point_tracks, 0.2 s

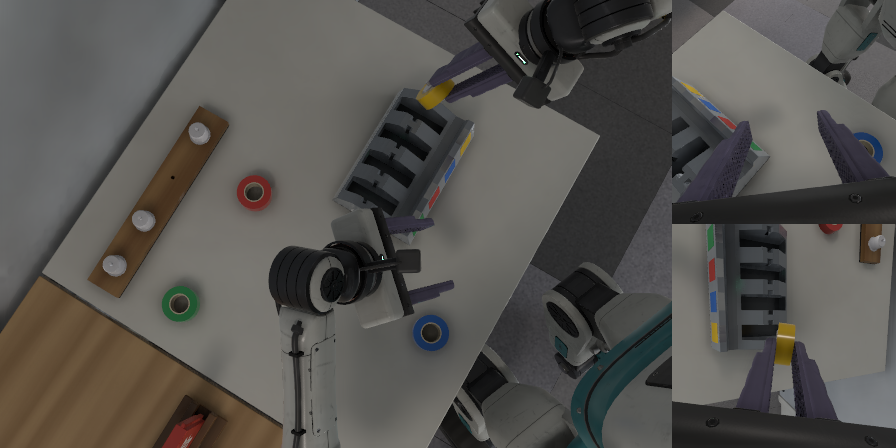R 144 -178 859, -44 10 89, -71 -65 -27, 18. L 126 42 886, 60 -5 80, 29 95 -15, 74. Base. Camera 971, -1 -18 -98
0: (510.8, 52.1, 0.752)
1: (457.5, 93.7, 0.865)
2: (437.5, 72.5, 0.854)
10: (380.8, 264.2, 0.791)
11: (442.2, 289.3, 0.879)
12: (420.0, 220.9, 0.894)
base: (0.000, 0.000, 0.000)

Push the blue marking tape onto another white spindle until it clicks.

0: (499.3, 56.7, 0.752)
1: (447.4, 90.9, 0.865)
2: (439.3, 77.6, 0.862)
10: (393.9, 303.3, 0.789)
11: (442.4, 329.9, 0.885)
12: (422.2, 260.8, 0.900)
